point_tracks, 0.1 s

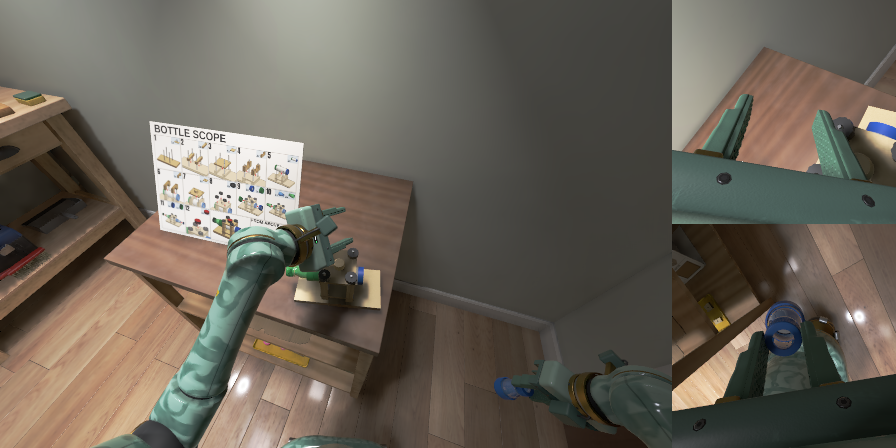R 392 337 520, -14 47 87, 78 60 -20, 30. L 13 5 525, 62 -21 75, 25 97 7, 55. Base. Head 3 48. Camera 1333, 0 -67 -74
0: (584.8, 395.0, 0.415)
1: (515.3, 378.8, 0.525)
2: (538.0, 396.6, 0.515)
10: (299.2, 240.8, 0.435)
11: (345.8, 242.6, 0.528)
12: (336.9, 207.8, 0.522)
base: (0.000, 0.000, 0.000)
head: (0.054, 0.837)

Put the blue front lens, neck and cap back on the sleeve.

0: (588.8, 364.3, 0.411)
1: (516.7, 353.7, 0.520)
2: (536.1, 369.1, 0.513)
10: (299.4, 240.9, 0.434)
11: (345.8, 242.7, 0.528)
12: (336.9, 208.0, 0.523)
